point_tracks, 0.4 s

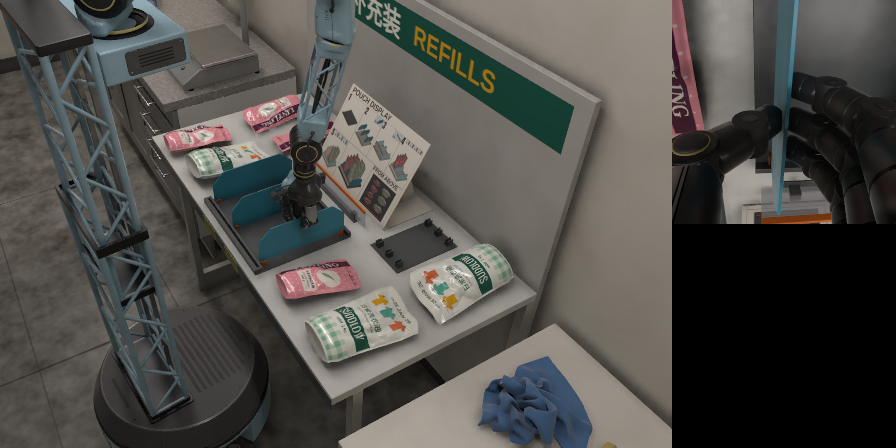R -97 -11 1820, -7 69 72, -52 -64 57, 0, tips 0 -12 175, 30 9 178, 0 9 177, -30 8 178. Camera 1301, 0 -75 -66
0: (302.6, 188.1, 1.735)
1: (302.8, 221.3, 1.815)
2: (299.4, 216.8, 1.826)
3: (0.000, -0.012, 0.175)
4: (0.030, 0.009, 0.178)
5: (0.000, 0.009, 0.177)
6: (-0.030, 0.008, 0.178)

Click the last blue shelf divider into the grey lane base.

0: (301.6, 192.0, 1.741)
1: (302.3, 224.8, 1.822)
2: (298.9, 220.3, 1.833)
3: (0.000, 0.007, 0.165)
4: (0.030, -0.001, 0.173)
5: (0.000, -0.001, 0.173)
6: (-0.030, -0.004, 0.172)
